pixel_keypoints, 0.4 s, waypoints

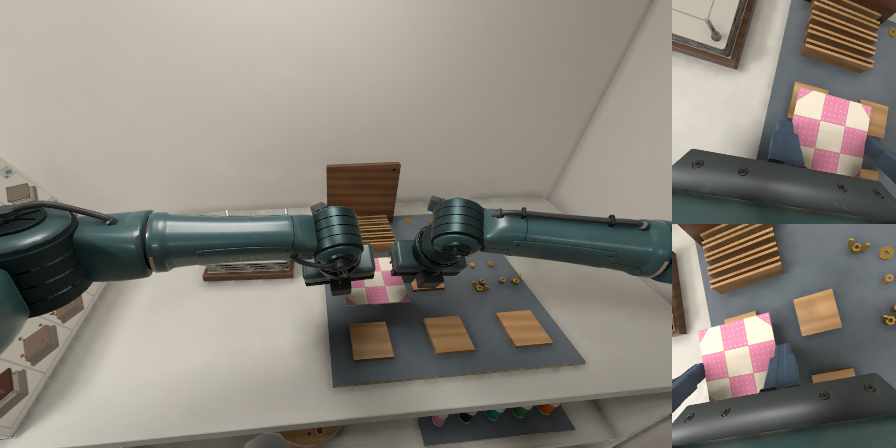R 138 100 569, -9 46 88, 99 1 10, 0. L 6 109 561, 3 45 89, 99 -11 2, 0. Base. Head -12 38. Camera 510, 0 -79 -61

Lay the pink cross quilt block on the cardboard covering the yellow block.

R580532506551568504564568506 L491541508500574506490576507 B500500500 E500500
